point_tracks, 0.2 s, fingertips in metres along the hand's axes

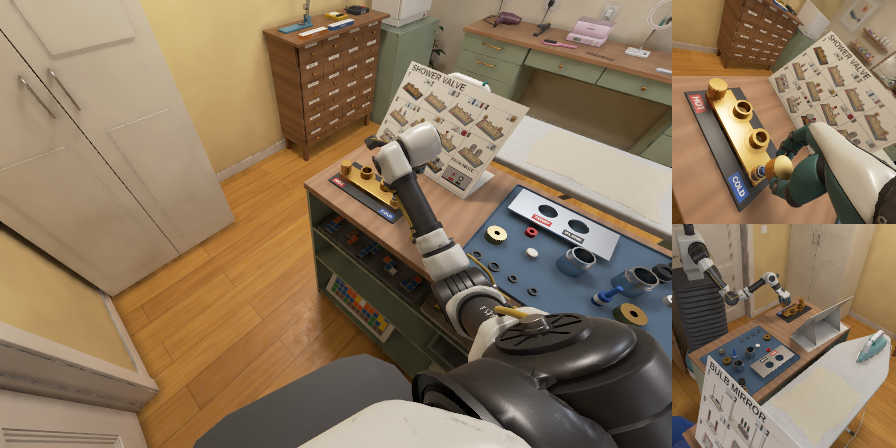R 185 -118 773, 0 64 77, 28 -74 61, 28, tips 16 24 124, 24 66 125, 7 67 125, -10 43 56, -22 42 51. Base. Head -25 50. Camera 643, 0 -63 -77
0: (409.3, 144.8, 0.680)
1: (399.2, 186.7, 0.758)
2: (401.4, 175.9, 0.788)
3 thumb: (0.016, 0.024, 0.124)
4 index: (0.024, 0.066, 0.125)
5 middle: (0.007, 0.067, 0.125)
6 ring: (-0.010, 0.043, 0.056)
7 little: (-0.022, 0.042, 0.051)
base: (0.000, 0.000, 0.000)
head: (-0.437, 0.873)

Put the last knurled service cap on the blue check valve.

0: (407.1, 148.7, 0.689)
1: (397.6, 188.0, 0.772)
2: (399.1, 180.6, 0.792)
3 thumb: (0.019, 0.054, 0.114)
4 index: (0.022, 0.053, 0.121)
5 middle: (0.006, 0.051, 0.118)
6 ring: (-0.010, 0.042, 0.056)
7 little: (-0.021, 0.041, 0.052)
head: (-0.435, 0.873)
